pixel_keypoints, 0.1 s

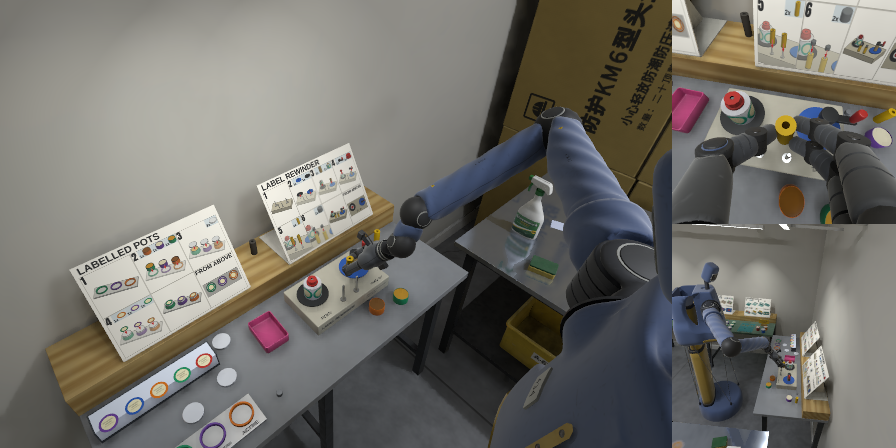R 50 130 1337, -49 29 83, 67 -49 56, 15, tips 0 -20 176, 15 19 178, -15 18 178. Base. Camera 1155, 0 -75 -66

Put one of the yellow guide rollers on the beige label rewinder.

R536545505514560508518554502t500505498i500495498m500497499 B500500500
